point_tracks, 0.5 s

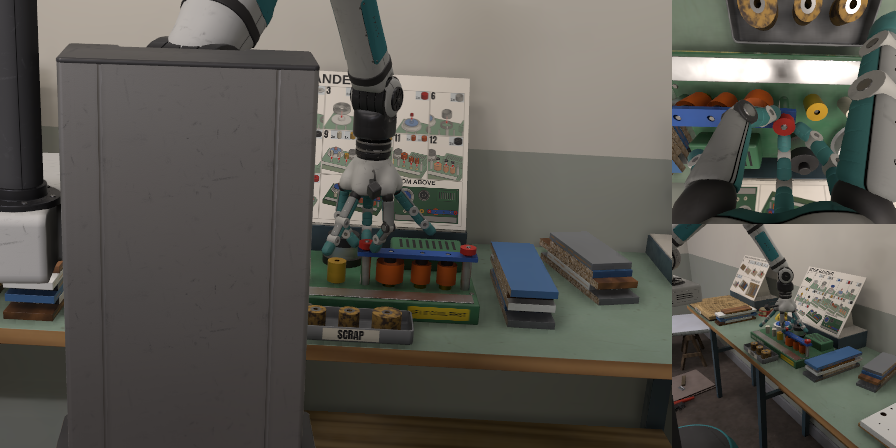R 54 28 1773, -5 95 31, -59 -28 76, 25, tips 0 -20 147, 112 -36 131, 13 16 147, -12 17 147, -111 -36 131. Base. Camera 646, 5 -95 -31
0: (370.8, 172.0, 1.736)
1: (374.6, 243.4, 1.755)
2: (358.3, 235.7, 1.790)
3: (0.000, -0.020, 0.147)
4: (0.112, -0.036, 0.131)
5: (0.013, 0.016, 0.147)
6: (-0.012, 0.017, 0.147)
7: (-0.111, -0.036, 0.131)
base: (0.000, 0.000, 0.000)

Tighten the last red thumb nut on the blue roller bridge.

0: (370.5, 172.4, 1.737)
1: (363.8, 242.3, 1.761)
2: (368.8, 237.7, 1.786)
3: (0.000, -0.004, 0.138)
4: (0.103, -0.034, 0.137)
5: (0.004, 0.005, 0.139)
6: (-0.004, 0.005, 0.139)
7: (-0.101, -0.033, 0.139)
